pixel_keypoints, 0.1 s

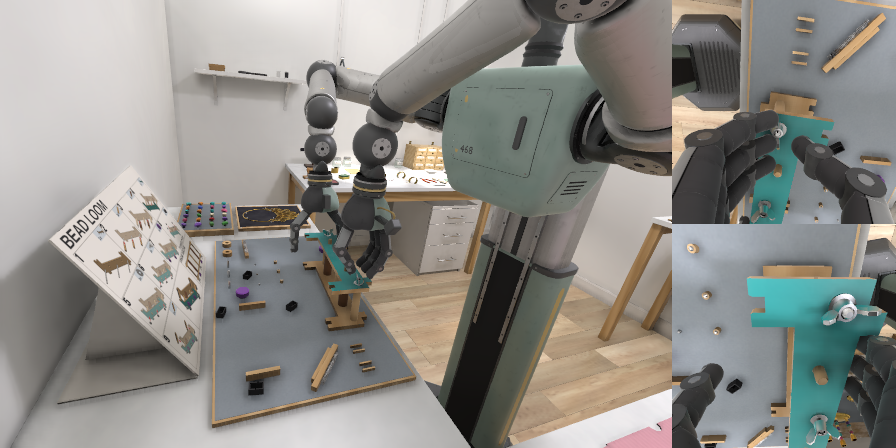R -43 50 807, -3 97 24, 93 -6 37, 109, tips 0 -64 145, 23 64 146, 0 63 146, -23 61 147. L 45 82 630, -9 93 37, -93 6 -37, 12, tips 0 16 145, 23 -14 147, 0 -14 147, -23 -14 147. Camera 456, 9 -93 -37

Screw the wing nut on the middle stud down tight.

R479455536457527520502522517t500499500i500498500m500499501r500500500 L524469525511556515525551530t500500500i500500500m500500500r500500500
